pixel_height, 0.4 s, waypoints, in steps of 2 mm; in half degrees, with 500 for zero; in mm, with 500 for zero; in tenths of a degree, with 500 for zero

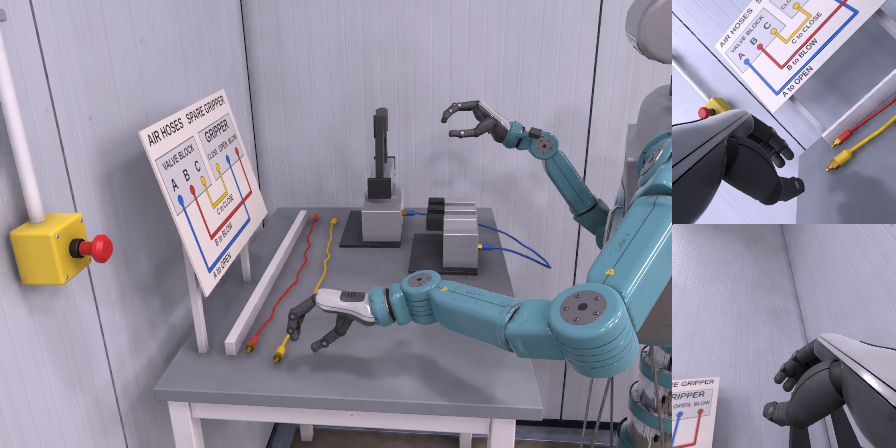R 254 315 1427, -96 16 -25, -28 -75 60, 26, tips 15 26 125, 21 67 126, 4 67 125. L -79 565 924, -61 79 7, 78 61 -11, 25, tips 15 -27 125, 21 -67 126, 4 -67 125. Base. Camera 1520, -2 36 93, 100 5 0

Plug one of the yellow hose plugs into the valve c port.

R450124602500500500499t500500500 L307336478500500500499t500500500i500500500m500500501 B507519458
